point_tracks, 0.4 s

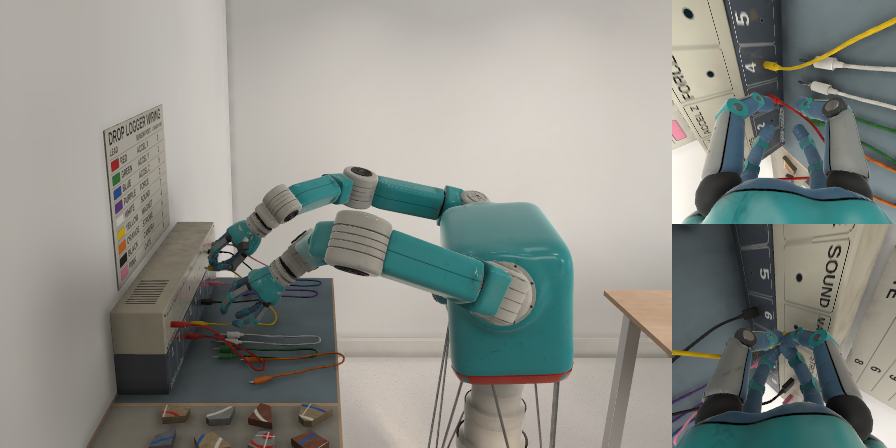R -281 92 1449, -75 64 18, -48 -71 51, 0, tips 0 -11 121, 7 0 118, 0 3 117, -13 0 123. L -216 185 1315, -76 62 19, 46 31 83, 35, tips 0 24 123, 24 0 123, 0 -25 123, -24 0 123. Base. Camera 650, 2 -96 -29
0: (251.3, 229.6, 1.428)
1: (215.5, 265.8, 1.444)
2: (212.2, 259.4, 1.455)
3: (0.000, -0.011, 0.121)
4: (0.007, 0.000, 0.118)
5: (0.000, 0.003, 0.117)
6: (-0.013, 0.000, 0.123)
10: (274.7, 276.7, 1.291)
11: (239.9, 313.4, 1.338)
12: (224.2, 308.3, 1.292)
13: (0.000, 0.024, 0.123)
14: (0.024, 0.000, 0.123)
15: (0.000, -0.025, 0.123)
16: (-0.024, 0.000, 0.123)
base: (0.000, 0.000, 0.000)

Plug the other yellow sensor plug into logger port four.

0: (251.4, 229.6, 1.429)
1: (215.0, 265.8, 1.443)
2: (211.6, 259.4, 1.453)
3: (0.000, 0.002, 0.113)
4: (-0.007, 0.000, 0.110)
5: (0.000, -0.007, 0.109)
6: (0.010, 0.000, 0.108)
10: (274.5, 276.9, 1.291)
11: (239.8, 313.7, 1.337)
12: (224.1, 308.6, 1.292)
15: (0.000, -0.025, 0.124)
16: (-0.025, 0.000, 0.124)
